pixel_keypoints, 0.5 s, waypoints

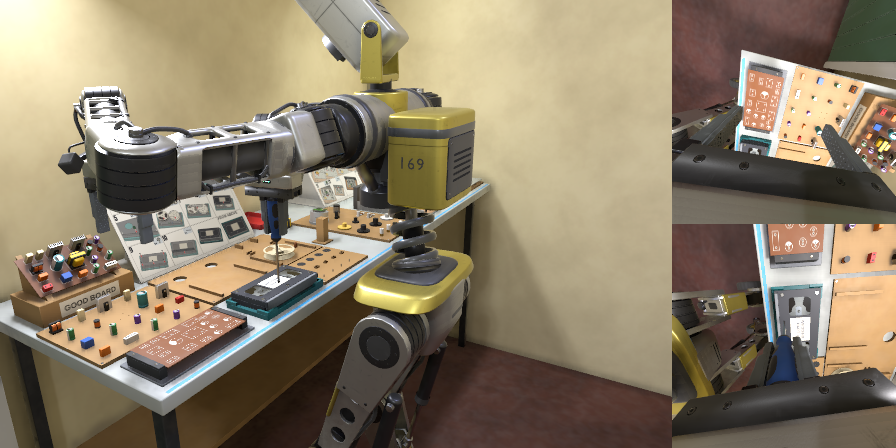R -128 9 1072, 2 95 30, -92 -10 38, 25. L -365 11 869, 3 95 30, -84 -14 52, 110. Base. Camera 1304, -2 -95 -30

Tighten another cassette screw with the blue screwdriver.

R425426473435508492421513455 L278405500
